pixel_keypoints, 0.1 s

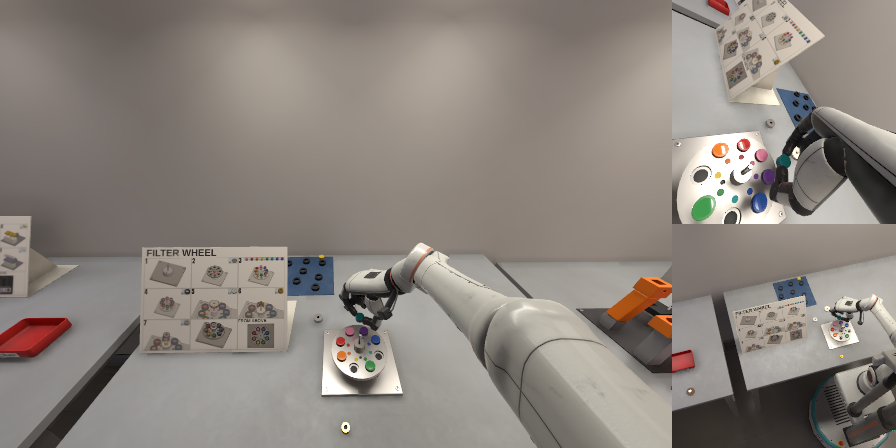R 70 277 655, -1 88 48, -71 -35 61, 9, tips 25 45 154, 25 87 156, 9 64 89, -14 60 80, -31 59 73. Base. Camera 629, 0 -88 -47

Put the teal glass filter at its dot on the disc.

R537614434536665440530658433t500504499i500497499m500500500r500500500l501500501 B500500500
